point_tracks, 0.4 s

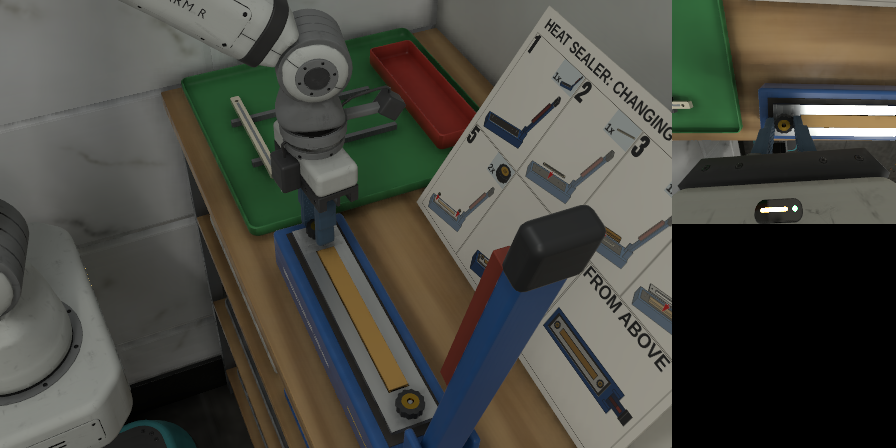R -21 0 891, 1 71 70, 46 62 -64, 27. Base. Camera 717, -1 -71 -70
0: (313.1, 141.0, 0.807)
1: (307.7, 210.6, 0.906)
2: (325.7, 235.7, 0.876)
base: (0.000, 0.000, 0.000)

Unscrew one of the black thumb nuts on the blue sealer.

0: (313.0, 141.3, 0.807)
1: (298.7, 221.2, 0.894)
2: (334.5, 224.9, 0.889)
